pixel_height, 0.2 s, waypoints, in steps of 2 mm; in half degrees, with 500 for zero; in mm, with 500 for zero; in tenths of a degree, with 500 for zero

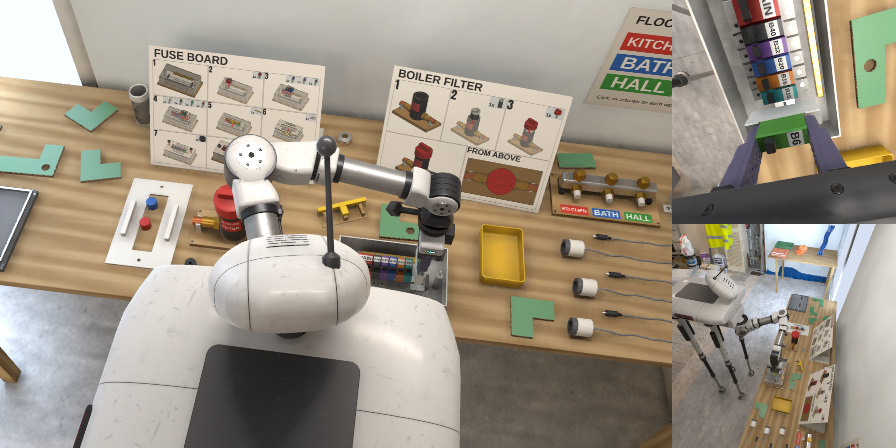R 250 1243 764, 0 100 0, 12 0 99, 44. Base. Camera 2237, 4 83 56, 100 -5 0

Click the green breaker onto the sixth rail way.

R421260485499500499490 B500500500
